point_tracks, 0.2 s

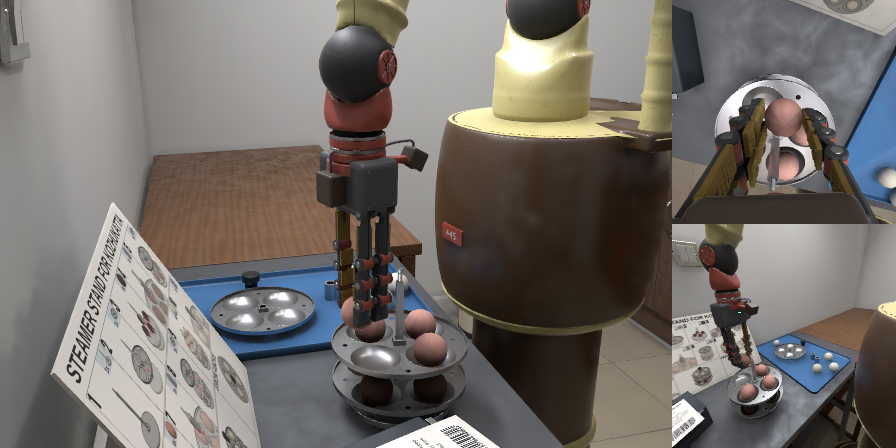R 27 91 797, 1 95 32, -55 -26 79, 38. Camera 490, -2 -95 -31
0: (356.7, 203.5, 0.759)
1: (371.1, 306.7, 0.774)
2: (343.5, 289.8, 0.820)

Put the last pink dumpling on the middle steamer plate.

0: (374.1, 230.6, 0.752)
1: (387.7, 333.6, 0.768)
2: (361.1, 316.8, 0.811)
